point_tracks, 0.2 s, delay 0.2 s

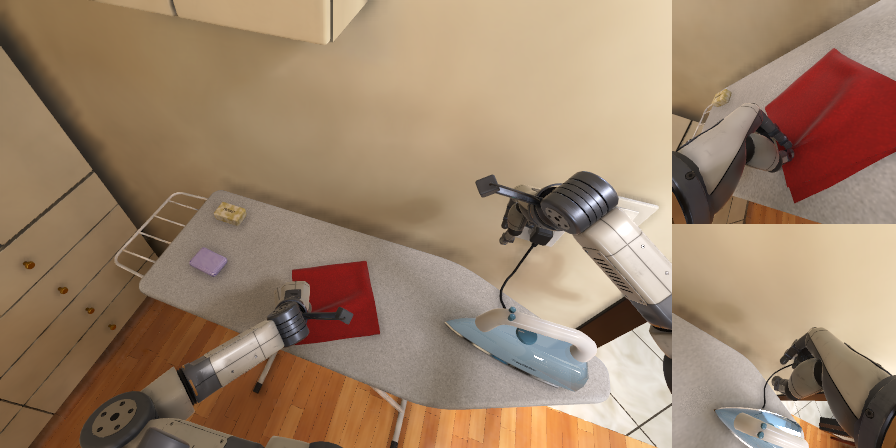R 317 13 635, -1 61 79, 35 -74 58, 12, tips 15 28 124, 15 66 125, 6 44 74, -10 40 66, -22 39 60. L -78 208 811, 0 60 80, 8 79 -60, 0, tips 14 -35 124, 17 -48 125, 6 -44 66, -9 -40 58, -21 -39 53. Camera 1664, 1 -61 -79
0: (535.7, 184.6, 0.540)
1: (504.4, 236.2, 0.626)
2: (505.5, 223.6, 0.644)
3: (0.015, 0.028, 0.124)
4: (0.015, 0.066, 0.125)
5: (0.006, 0.044, 0.074)
6: (-0.010, 0.040, 0.066)
7: (-0.022, 0.039, 0.060)
10: (298.2, 287.8, 0.715)
11: (302.4, 314.5, 0.805)
12: (302.1, 306.5, 0.817)
13: (0.014, -0.035, 0.124)
14: (0.017, -0.048, 0.125)
15: (0.006, -0.044, 0.066)
16: (-0.009, -0.040, 0.058)
17: (-0.021, -0.039, 0.053)

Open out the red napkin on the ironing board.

0: (535.4, 184.4, 0.540)
1: (504.1, 236.1, 0.626)
2: (505.2, 223.5, 0.644)
3: (0.015, 0.029, 0.124)
5: (0.006, 0.044, 0.075)
7: (-0.021, 0.039, 0.059)
10: (300.6, 279.6, 0.688)
11: (304.6, 308.4, 0.778)
12: (304.4, 300.1, 0.790)
13: (0.016, -0.050, 0.119)
14: (0.020, -0.033, 0.118)
15: (0.006, -0.045, 0.063)
16: (-0.010, -0.041, 0.057)
17: (-0.021, -0.041, 0.051)
